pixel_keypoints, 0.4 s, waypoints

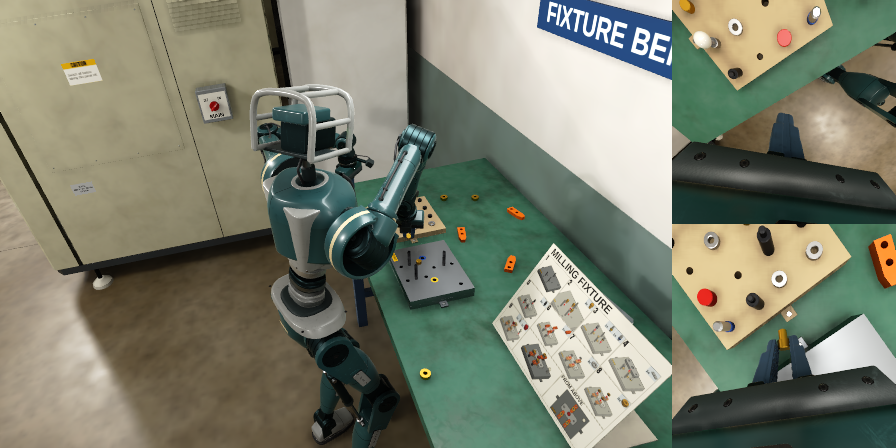R 259 35 1675, 18 54 82, 97 4 -24, 17. L 57 -119 1771, 11 81 57, -55 53 -64, 0. Base. Camera 1085, -11 -81 -57

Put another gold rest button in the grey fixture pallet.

R572477485572515474577517473 L511410500 B500500500
